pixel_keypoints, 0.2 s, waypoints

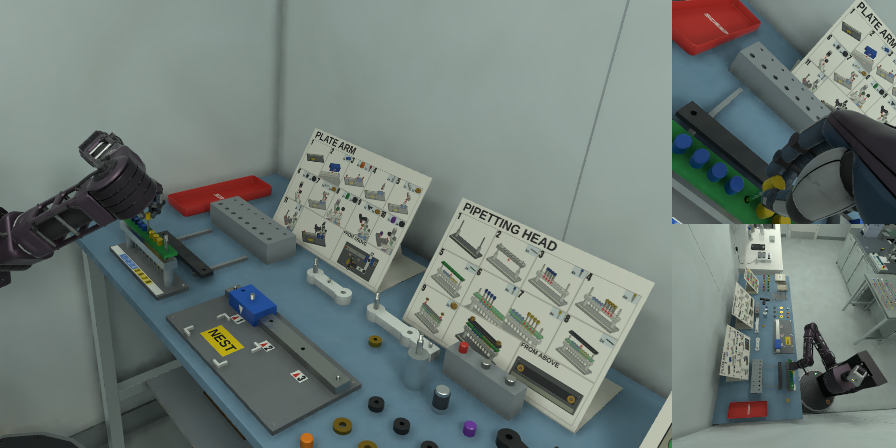R -434 -25 1401, -8 89 45, 77 -24 60, 8, tips 13 29 105, 21 49 106, 5 50 105, -9 34 54, -18 33 48. Base. Camera 800, 7 -89 -45

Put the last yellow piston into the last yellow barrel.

R308411501308485503315482499t500505499i500498499m500497499r500500500l500500500 B500500500
